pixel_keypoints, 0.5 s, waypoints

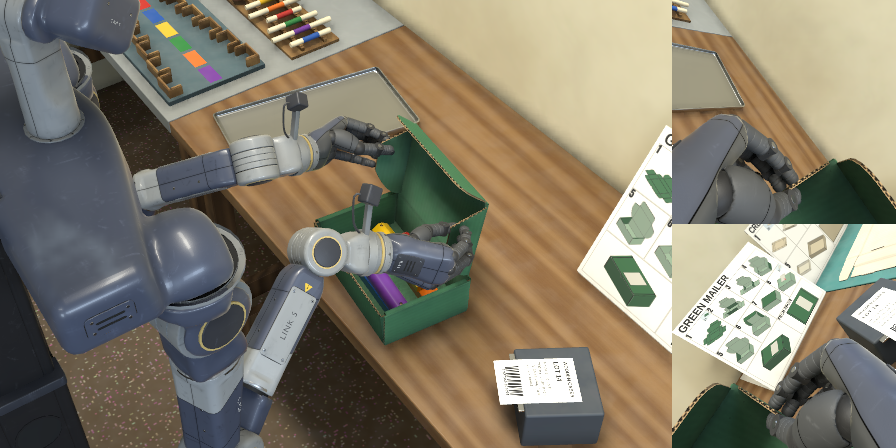R 180 12 1504, 54 -35 77, 79 52 -32, 1, tips 16 39 124, 21 53 124, 4 55 126, -12 54 122, -28 57 109. L 81 -125 1648, 96 23 15, -1 58 -81, 1, tips 16 -39 124, 20 -55 124, 5 -56 125, -12 -55 122, -28 -56 109. Base. Camera 1259, -3 -71 -70

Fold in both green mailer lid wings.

R567564509604516507613524508t500511496i500496499m500494497r500498499l500499500 L473378498544406501544398498t501490496i500505498m500504499r500502500l500501500 B500500500
